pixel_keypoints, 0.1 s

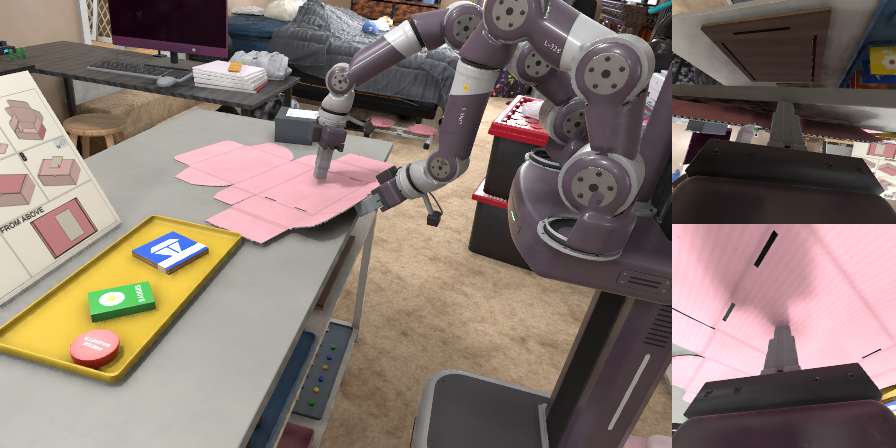R -37 -122 1174, -22 88 42, 30 48 -83, 0. L 57 -33 1048, -67 35 66, -56 34 -75, 0. Base. Camera 1283, 10 -88 -47

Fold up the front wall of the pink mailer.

R492356495479425495482430495 L568441500
